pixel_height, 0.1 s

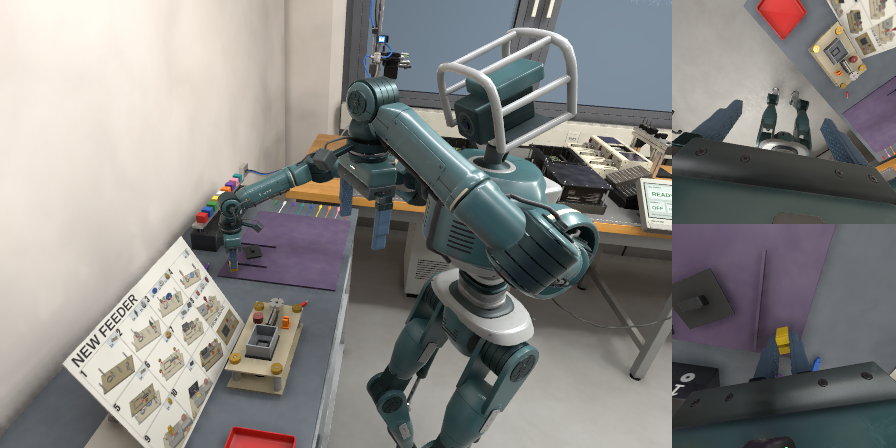R -286 783 1132, 0 100 0, 29 0 -96, 15. L 61 348 633, 0 100 0, -42 0 91, 110. Base. Camera 824, 3 48 88, 100 -5 0

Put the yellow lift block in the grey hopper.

R233256068500505500485 L360224476 B500500500
